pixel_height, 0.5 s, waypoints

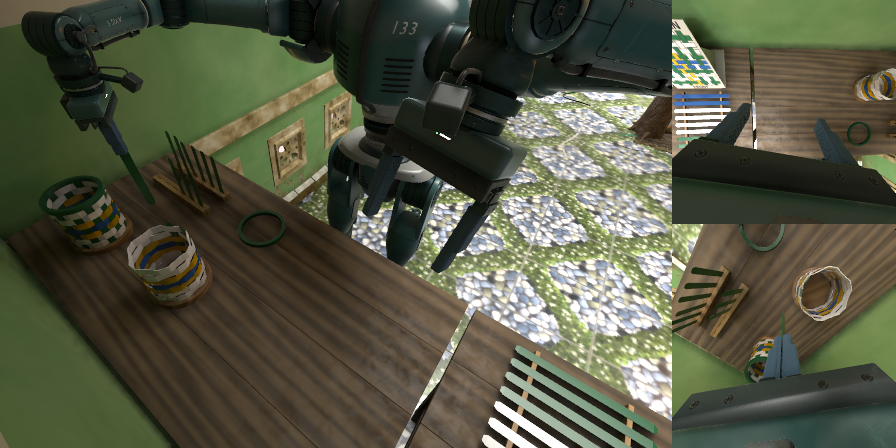R -438 387 561, 0 100 0, 30 0 -95, 0. L 80 256 227, -30 92 -25, -64 0 77, 90. Base. Camera 732, 1 74 68, 100 -2 0

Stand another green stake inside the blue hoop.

R119168329500480500500 L405229476 B500500500
